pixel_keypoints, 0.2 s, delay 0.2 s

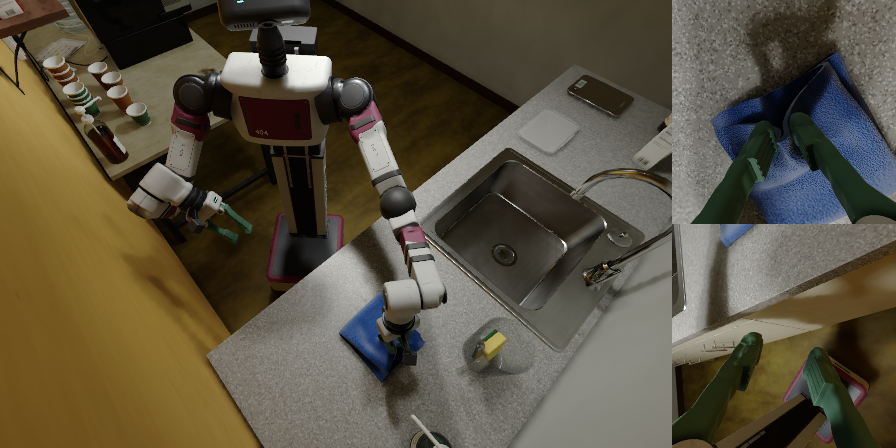R -245 22 818, 63 55 55, -78 46 43, 38. L 147 292 786, 10 70 71, -91 35 -22, 14. Camera 1791, 1 -51 -86

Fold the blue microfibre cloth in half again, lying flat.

R363471500 L563651522
